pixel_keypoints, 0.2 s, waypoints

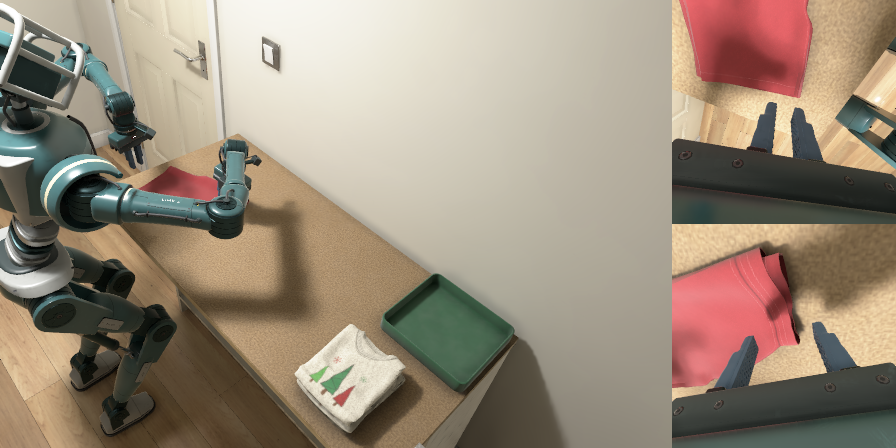R -333 -75 1572, -23 64 73, 81 55 -23, 64. L -630 -194 1574, -6 72 70, -56 55 -62, 19. Base. Camera 1097, 9 -73 -67

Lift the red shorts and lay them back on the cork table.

R394419500382451499402472498 B500500500
